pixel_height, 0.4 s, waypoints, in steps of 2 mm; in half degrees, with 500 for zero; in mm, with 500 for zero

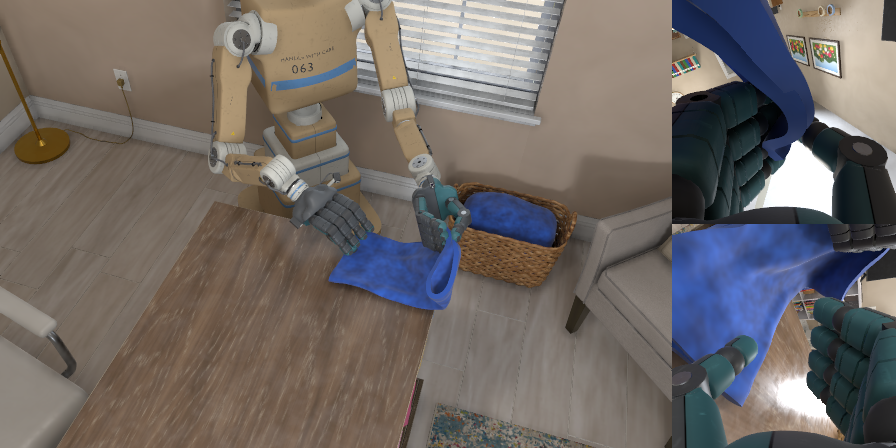R 44 1262 1113, 74 40 -54, 17 -89 -43, 54, tips 0 -41 181, 43 38 184, 14 38 184, -14 38 184, -43 38 184. L 272 1161 1041, 10 -12 -99, 96 -25 13, 1, tips 0 17 181, 43 -9 184, 14 -10 184, -14 -10 184, -43 -9 184. Camera 2145, 0 73 68, 100 0 0

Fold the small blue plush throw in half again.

R351239441500500500499t500500500i500500500m500500500r500500500l500500500 L453233490498493501499t500485494i500506497m500507497r500507497l500506497
